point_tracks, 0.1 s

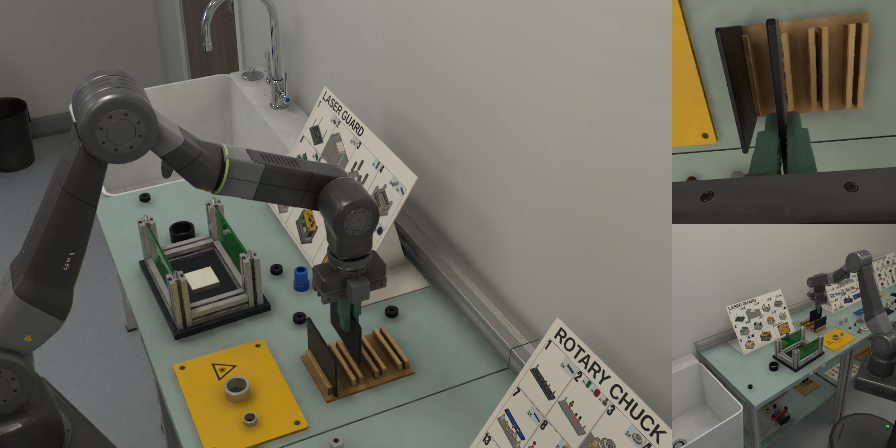R 23 163 1381, 1 82 57, 92 -23 32, 4. Base. Camera 1923, -1 -82 -57
0: (348.4, 263.7, 1.312)
1: (341.8, 323.0, 1.377)
2: (355.2, 319.0, 1.385)
base: (0.000, 0.000, 0.000)

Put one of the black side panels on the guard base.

0: (350.0, 240.6, 1.287)
1: (344.3, 301.7, 1.352)
2: (355.4, 298.5, 1.358)
